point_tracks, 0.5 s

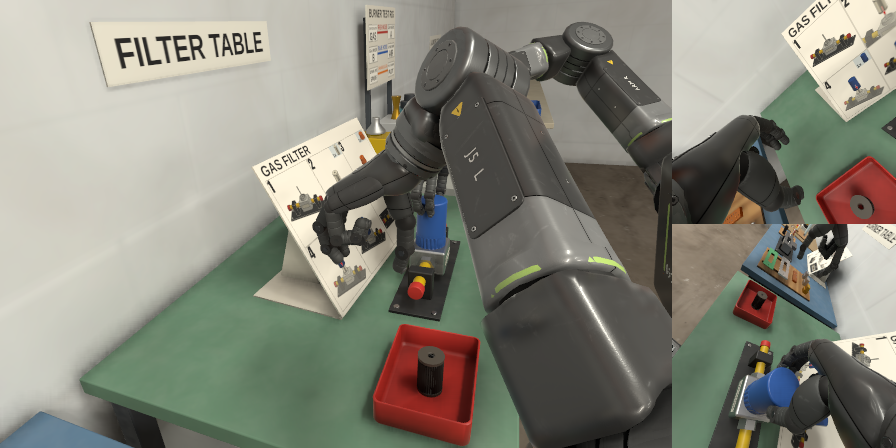R 182 -39 787, 6 91 41, -59 37 -72, 46, tips 14 16 124, 25 76 125, 6 77 125, -10 43 56, -22 41 51. L 39 37 490, 6 91 42, 88 15 -44, 60, tips 15 -10 124, 24 -84 125, 7 -84 125, -10 -40 66, -21 -39 60. Base. Camera 459, -5 -91 -42
0: (433.7, 139.5, 0.738)
1: (438.7, 196.9, 0.811)
2: (423.9, 208.6, 0.763)
3: (0.014, 0.016, 0.124)
4: (0.025, 0.076, 0.125)
5: (0.006, 0.077, 0.125)
6: (-0.010, 0.043, 0.056)
7: (-0.022, 0.041, 0.051)
10: (365.1, 155.3, 0.440)
11: (400.1, 261.2, 0.473)
12: (337.8, 248.9, 0.508)
13: (0.015, -0.010, 0.124)
14: (0.024, -0.084, 0.125)
15: (0.007, -0.084, 0.125)
16: (-0.010, -0.040, 0.066)
17: (-0.021, -0.039, 0.060)
base: (0.000, 0.000, 0.000)

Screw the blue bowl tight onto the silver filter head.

0: (433.9, 140.1, 0.738)
1: (433.9, 196.0, 0.820)
2: (428.7, 210.5, 0.757)
3: (0.015, 0.011, 0.124)
4: (0.025, 0.080, 0.125)
5: (0.006, 0.080, 0.125)
6: (-0.010, 0.044, 0.056)
7: (-0.021, 0.041, 0.052)
10: (365.0, 155.3, 0.440)
11: (399.9, 261.2, 0.473)
12: (337.6, 248.9, 0.508)
16: (-0.010, -0.041, 0.065)
17: (-0.021, -0.039, 0.059)
